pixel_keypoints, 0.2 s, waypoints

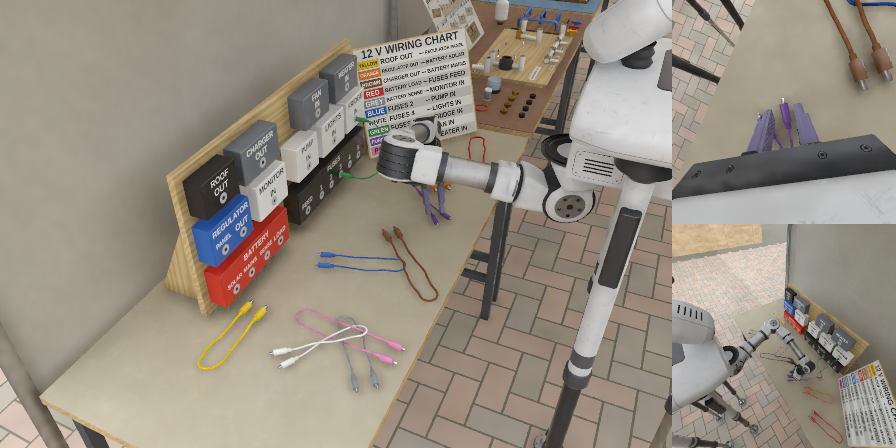R 275 -40 1692, 12 98 14, -99 13 -10, 28. Base. Camera 1051, -4 -79 -61

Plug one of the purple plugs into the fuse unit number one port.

R593416501605477502589481501
